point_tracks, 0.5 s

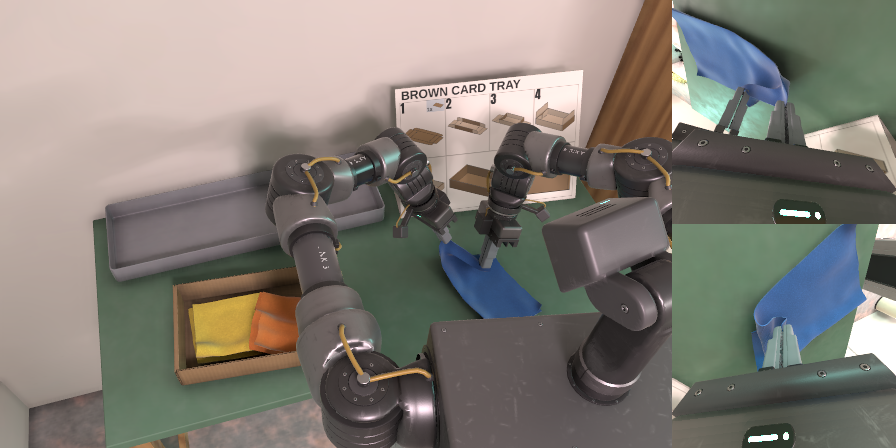R 321 79 1397, -15 84 52, 22 54 -81, 2. L 232 26 1398, 45 57 69, -56 -43 71, 2. Base. Camera 1203, -2 -61 -79
0: (500.4, 212.4, 1.335)
1: (482.6, 257.1, 1.405)
2: (486.7, 263.0, 1.388)
10: (423.3, 202.0, 1.315)
11: (439.5, 232.8, 1.406)
12: (446.4, 237.3, 1.390)
base: (0.000, 0.000, 0.000)

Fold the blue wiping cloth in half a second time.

0: (495.8, 208.4, 1.355)
1: (479.3, 253.2, 1.424)
2: (482.1, 258.4, 1.407)
10: (423.0, 201.1, 1.314)
11: (439.6, 232.1, 1.404)
12: (445.9, 236.2, 1.390)
